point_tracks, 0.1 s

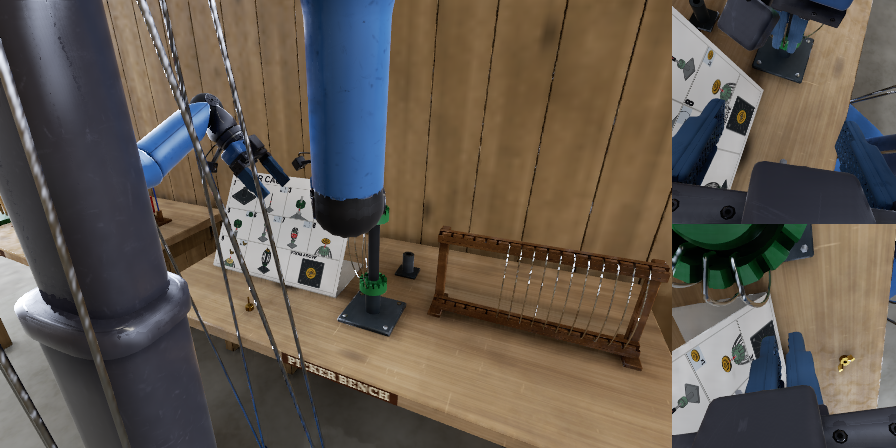R -10 0 845, 3 92 39, -43 37 -82, 10. L -145 -87 848, 66 75 9, -32 38 -87, 94. Base. Camera 1309, -3 -92 -40
0: (328.6, 172.0, 0.798)
1: (333.2, 220.6, 0.858)
2: (327.5, 225.3, 0.833)
10: (236.8, 145.0, 0.837)
11: (260.0, 192.8, 0.799)
12: (283.0, 178.2, 0.898)
base: (0.000, 0.000, 0.000)

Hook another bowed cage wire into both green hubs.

0: (323.5, 174.5, 0.771)
1: (328.0, 224.4, 0.831)
2: (323.3, 229.6, 0.805)
10: (236.7, 145.0, 0.837)
11: (260.0, 192.8, 0.799)
12: (283.0, 178.2, 0.897)
